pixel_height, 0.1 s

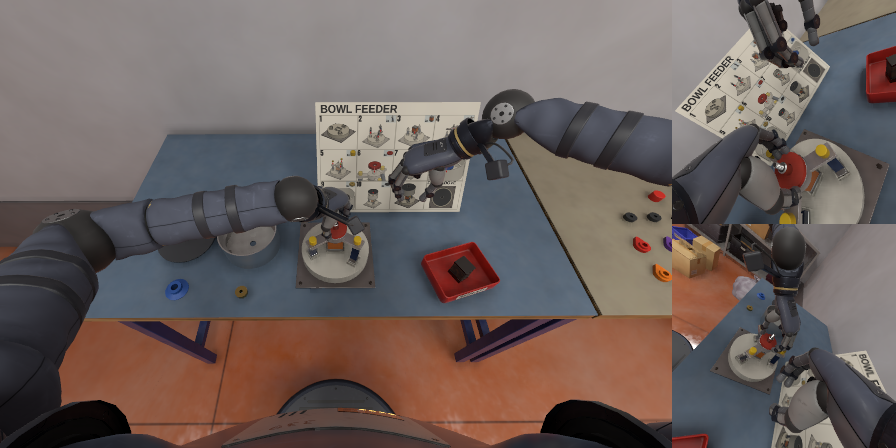R 163 462 400, -1 100 0, -99 -1 17, 31, tips 15 24 124, 23 70 125, 7 70 125, -10 40 66, -21 39 59. L -2 547 379, 0 100 0, -49 0 -87, 47, tips 15 -15 124, 24 -77 125, 6 -77 125, -10 -43 56, -22 -42 50. Base. Head 0 55. Camera 679, 0 82 57, 100 0 0

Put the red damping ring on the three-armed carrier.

R411194218500500500490t500506499i500498500m500499499r500500500l500501500 L334225133500499500499t500502500i500499500m500499500r500500500l501501500 B500500500
